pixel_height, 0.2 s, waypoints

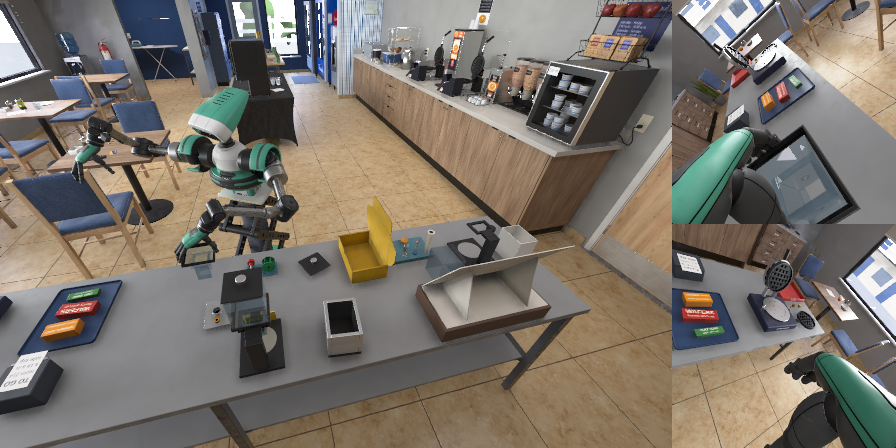R -1057 588 1104, 0 100 -1, -66 0 -75, 96, tips 15 -12 123, 21 106 124, 4 106 125, -13 107 122, -28 104 102. L -532 751 782, -4 100 0, 96 4 28, 96, tips 16 16 121, 21 -110 122, 4 -109 124, -12 -108 121, -28 -103 103. Base. Camera 963, 0 61 79, 100 1 0

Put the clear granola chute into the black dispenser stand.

R096175374t500500500 L211247250501482501499t497491502i500509503m500508501r500504501l500500501 B500500500
